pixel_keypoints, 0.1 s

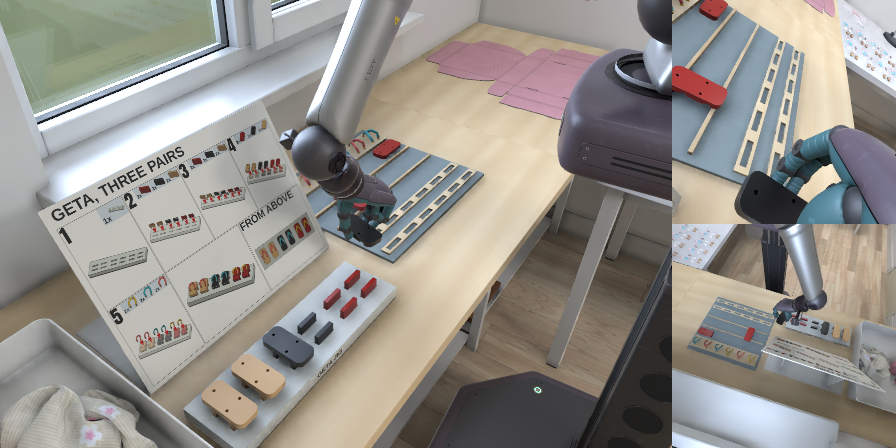R 42 5 987, -5 76 65, 75 -41 53, 33, tips 15 22 124, 24 70 125, 6 70 125, -10 42 56, -22 42 51. Base. Camera 703, 0 -79 -61

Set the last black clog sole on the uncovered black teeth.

R510453443499547449515530444t501513497i499493499m500495499r500500500l501499500 B500500500
